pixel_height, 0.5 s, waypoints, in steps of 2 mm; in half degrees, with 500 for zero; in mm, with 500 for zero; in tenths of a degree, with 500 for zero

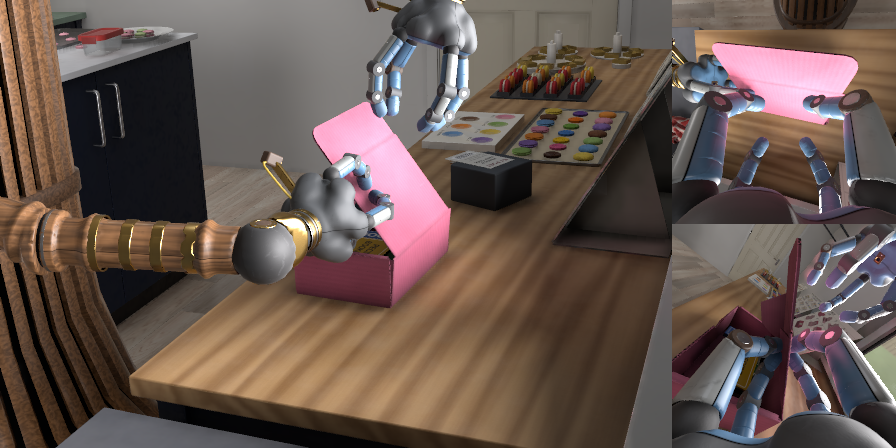R 21 453 1377, 47 4 88, 88 7 -48, 10, tips 0 -14 175, 18 1 171, 0 16 174, -13 -3 173. L 96 349 1457, -34 93 -12, -43 -4 90, 80, tips 0 50 179, 49 0 179, 0 -49 179, -50 0 179. Base. Camera 1411, -2 34 94, 100 5 0

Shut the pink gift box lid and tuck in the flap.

R363194479500500499490t500506496i485489489m492485491r518517486 L380111537508510470501t500500500i500500500m500500500r501500500 B500500500
